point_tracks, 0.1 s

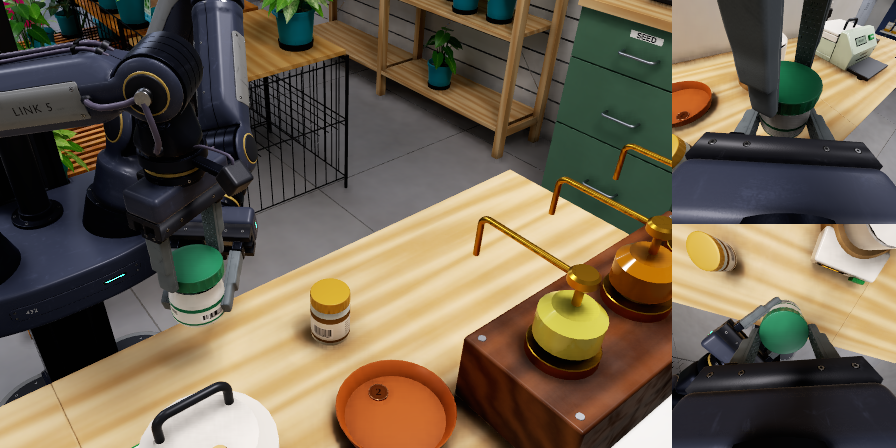R -165 43 722, 0 80 60, -52 51 -69, 68. L -166 89 755, -6 84 -53, -100 -4 5, 60. Camera 624, 0 -80 -59
0: (174.9, 170.8, 0.650)
1: (215.8, 239.8, 0.752)
2: (163.9, 282.3, 0.692)
10: (212.9, 213.9, 0.819)
11: (163.9, 296.2, 0.757)
12: (229.5, 299.0, 0.753)

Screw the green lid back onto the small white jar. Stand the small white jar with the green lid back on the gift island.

0: (175.1, 173.3, 0.652)
1: (213.3, 244.1, 0.750)
2: (167.0, 281.8, 0.696)
10: (212.9, 213.8, 0.819)
11: (168.1, 296.4, 0.757)
12: (225.4, 298.8, 0.753)
